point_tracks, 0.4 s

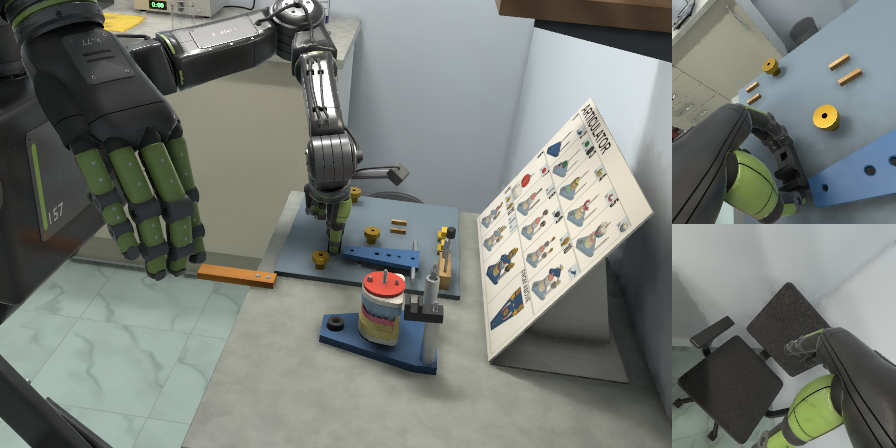R -145 -4 524, -7 87 49, 73 38 -57, 96, tips 15 -12 123, 21 106 124, 4 106 125, -13 107 122, -28 104 102. L -2 23 1205, -7 87 50, -3 50 -87, 45, tips 15 -16 124, 24 -76 125, 6 -76 125, -10 -41 57, -22 -41 52. Base. Camera 645, 7 -87 -49
0: (126.6, 59.2, 0.465)
1: (97.3, 190.1, 0.557)
2: (186.6, 249.3, 0.491)
3: (0.015, -0.012, 0.123)
4: (0.021, 0.106, 0.124)
5: (0.004, 0.106, 0.125)
6: (-0.013, 0.107, 0.122)
7: (-0.028, 0.104, 0.102)
10: (338.5, 173.2, 1.146)
11: (333.2, 246.5, 1.177)
12: (334.2, 226.8, 1.234)
13: (0.015, -0.016, 0.124)
14: (0.024, -0.076, 0.125)
15: (0.006, -0.076, 0.125)
16: (-0.010, -0.041, 0.057)
17: (-0.022, -0.041, 0.052)
base: (0.000, 0.000, 0.000)

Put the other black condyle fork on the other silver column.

0: (126.4, 59.2, 0.465)
1: (97.3, 190.2, 0.557)
2: (186.5, 249.3, 0.491)
10: (339.4, 163.9, 1.138)
11: (334.1, 235.8, 1.175)
12: (334.9, 220.7, 1.220)
13: (0.017, -0.039, 0.119)
14: (0.023, -0.063, 0.123)
15: (0.006, -0.065, 0.122)
16: (-0.011, -0.042, 0.056)
17: (-0.021, -0.041, 0.052)
